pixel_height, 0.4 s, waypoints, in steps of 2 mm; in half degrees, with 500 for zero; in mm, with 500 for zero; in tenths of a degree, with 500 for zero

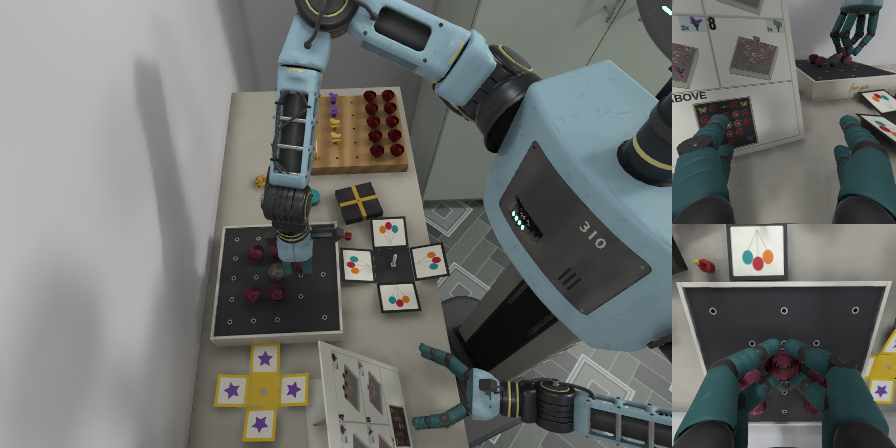R -80 773 385, 0 100 0, 5 0 -100, 3, tips 19 -11 129, 19 8 129, -19 11 130, -19 -8 129. L 162 827 153, -95 26 19, 20 0 98, 112, tips 19 66 131, 19 -66 131, -19 -66 131, -19 66 131. Base. Camera 1642, 0 85 53, 100 1 0

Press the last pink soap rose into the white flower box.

R298265432500500500497t498505498i502499500m502489496r502502500 L423385408t500500500i500500500m500500500 B500500500
